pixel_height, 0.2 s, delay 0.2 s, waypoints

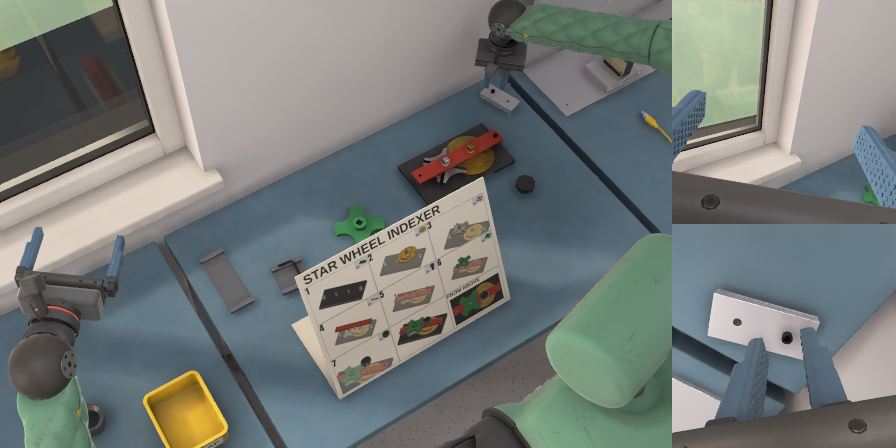R 361 1589 1423, 0 100 0, -98 0 18, 26. L -395 1110 689, 6 7 100, 99 10 -7, 110. Base. Camera 1647, -1 84 54, 100 1 0

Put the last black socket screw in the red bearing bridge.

R493083046500455500500 L078240537500500500500 B500500500
